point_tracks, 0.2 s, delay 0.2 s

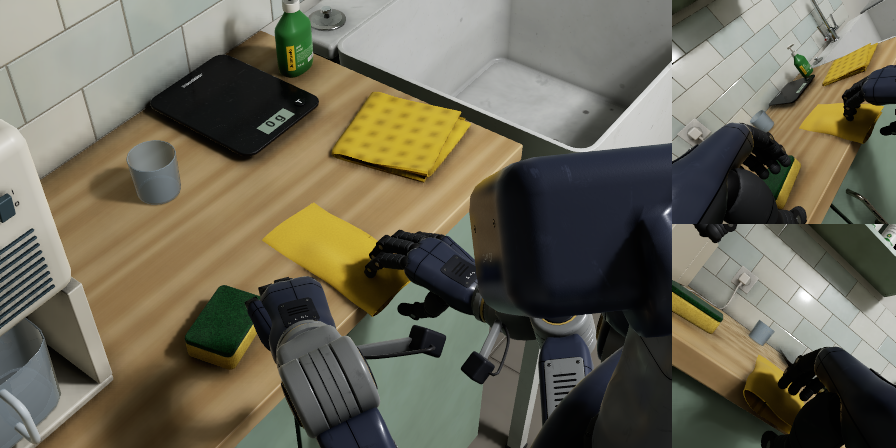R 70 82 1201, -50 25 83, -60 -79 -12, 49, tips 15 16 124, 21 80 125, 4 81 125, -12 81 122, -27 82 110. L -33 123 1023, -5 44 90, 27 87 -41, 45, tips 15 -17 124, 21 -77 125, 4 -77 125, -12 -77 121, -28 -80 109. Camera 1785, -4 -71 -70
0: (447.4, 267.9, 1.101)
1: (406.7, 309.3, 1.205)
2: (374.2, 266.7, 1.196)
3: (0.015, 0.016, 0.124)
4: (0.021, 0.080, 0.125)
5: (0.004, 0.081, 0.125)
6: (-0.012, 0.081, 0.122)
7: (-0.027, 0.082, 0.110)
10: (307.3, 296.3, 0.915)
11: (312.3, 366.0, 1.009)
12: (296.6, 310.4, 1.036)
13: (0.015, -0.017, 0.124)
14: (0.021, -0.077, 0.125)
15: (0.004, -0.077, 0.125)
16: (-0.012, -0.077, 0.121)
17: (-0.028, -0.080, 0.109)

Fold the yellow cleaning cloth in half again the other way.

0: (444.3, 275.7, 1.114)
1: (391.7, 300.5, 1.218)
2: (369.1, 264.2, 1.203)
3: (0.015, 0.022, 0.125)
4: (0.021, 0.073, 0.125)
5: (0.004, 0.075, 0.125)
6: (-0.012, 0.075, 0.122)
7: (-0.027, 0.077, 0.109)
10: (307.2, 296.3, 0.915)
11: (312.1, 365.9, 1.010)
12: (296.5, 310.5, 1.036)
13: (0.015, -0.016, 0.124)
14: (0.021, -0.076, 0.125)
